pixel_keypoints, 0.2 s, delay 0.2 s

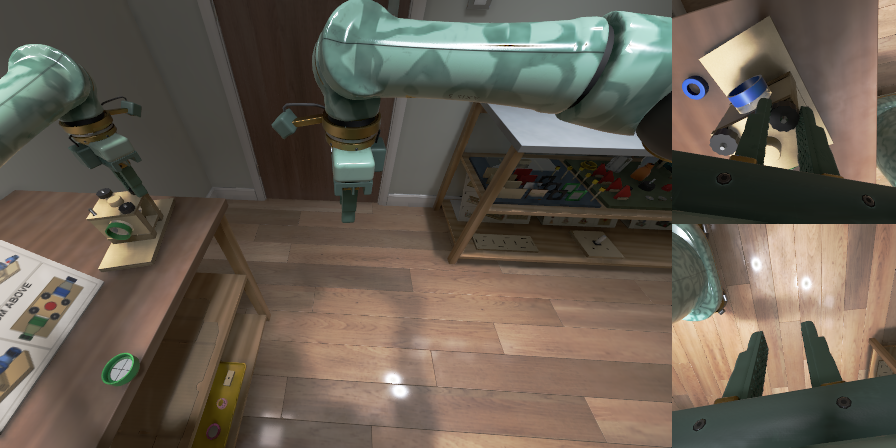R 18 -29 412, 0 67 75, -6 -75 66, 31. L -426 -77 538, -2 68 73, 86 38 -33, 24. Base. Head 3 48. Camera 1220, 0 -67 -74

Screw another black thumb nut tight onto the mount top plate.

R513371500 L262366500308452495292438505 B500500500
